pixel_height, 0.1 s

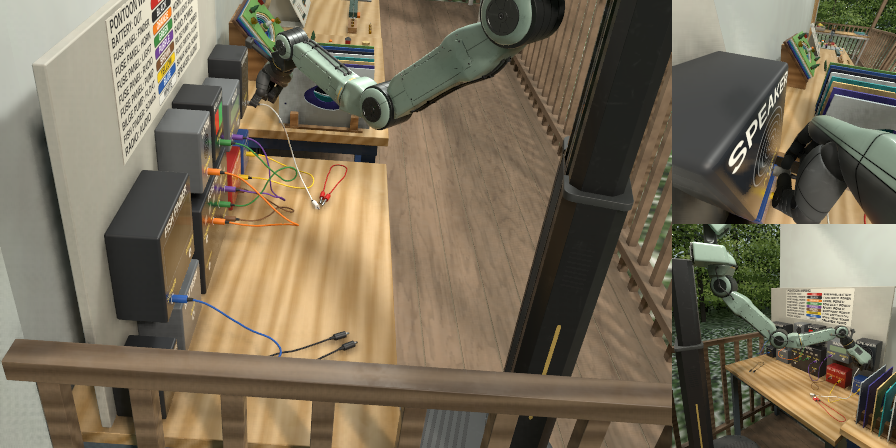R -191 766 1779, -46 88 -12, 9 18 98, 0, tips 21 41 129, 24 67 132, 8 54 76, -14 52 67. Base. Camera 964, 3 54 84, 100 -6 0

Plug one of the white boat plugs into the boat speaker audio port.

R248104200500500500500t505520488i505479486m500500500r500500500 B500500500
